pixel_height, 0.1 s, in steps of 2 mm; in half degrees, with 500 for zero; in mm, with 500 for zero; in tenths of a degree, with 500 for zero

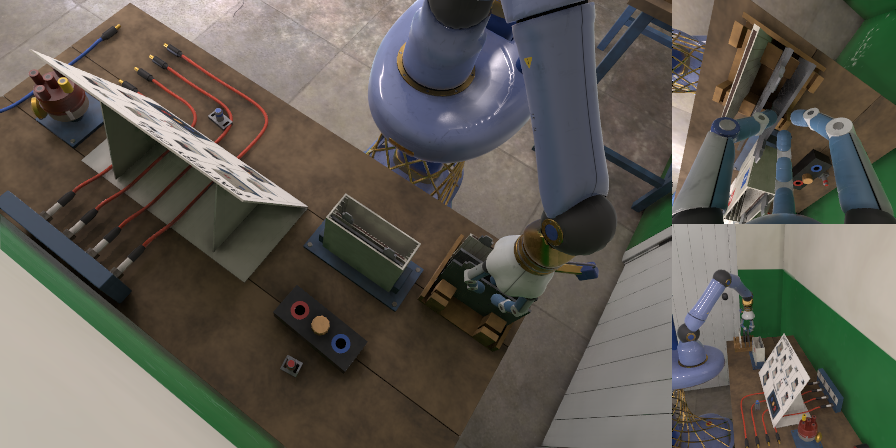R 297 697 212, 0 100 0, -58 0 -81, 20, tips 0 -18 147, 15 9 146, -15 9 146. Base. Camera 1629, 6 91 41, 100 -7 0

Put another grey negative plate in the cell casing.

R490288464500500500501t500499499i500500500m500500499 B500500500
